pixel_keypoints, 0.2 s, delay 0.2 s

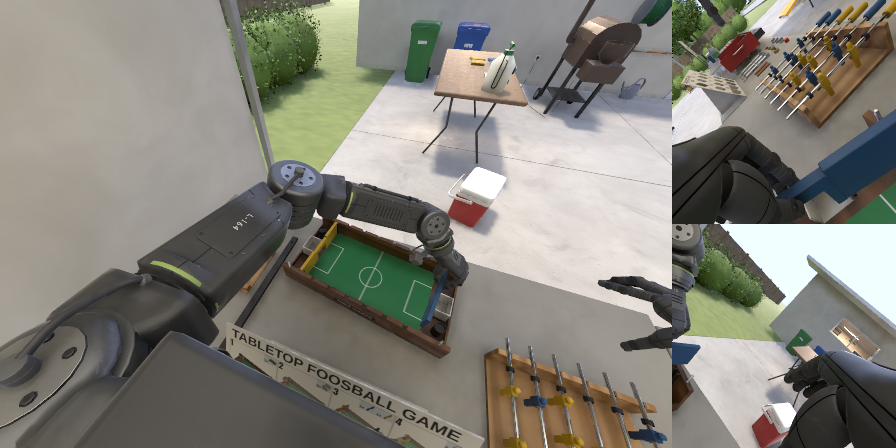R 477 152 379, 2 30 95, 3 -95 30, 81, tips 13 -10 103, 18 89 104, 3 89 105, -11 90 102, -24 88 86. L 276 153 578, -1 67 74, -88 -36 32, 5, tips 13 -28 105, 20 -45 106, 6 -47 105, -8 -36 47, -18 -35 43. Base. Camera 679, 0 -66 -75

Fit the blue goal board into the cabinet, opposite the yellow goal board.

R880644500790682500769586500 L624554516601588512608593517t503481493i497511496m499507496r500500500l500500500 B500500500
